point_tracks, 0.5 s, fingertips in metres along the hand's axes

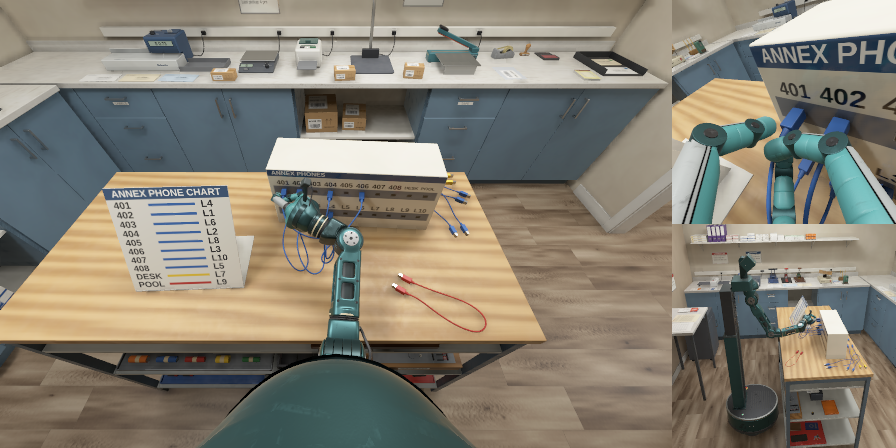R -150 -73 754, -58 -45 68, 66 24 71, 12, tips 0 -17 151, -9 -5 134, -13 8 150. Base. Head 0 50. Camera 688, 0 -64 -77
0: (303.6, 215.3, 0.672)
1: (278.4, 195.7, 0.743)
2: (287.4, 199.2, 0.766)
3 thumb: (0.000, -0.017, 0.151)
4 index: (-0.009, -0.005, 0.134)
5 middle: (-0.013, 0.008, 0.150)
base: (0.000, 0.000, 0.000)
head: (0.000, 0.872)

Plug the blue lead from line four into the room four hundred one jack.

0: (303.6, 215.7, 0.672)
1: (277.3, 195.7, 0.740)
2: (288.4, 200.0, 0.768)
3 thumb: (0.000, -0.017, 0.152)
4 index: (-0.010, -0.005, 0.133)
5 middle: (-0.024, 0.014, 0.152)
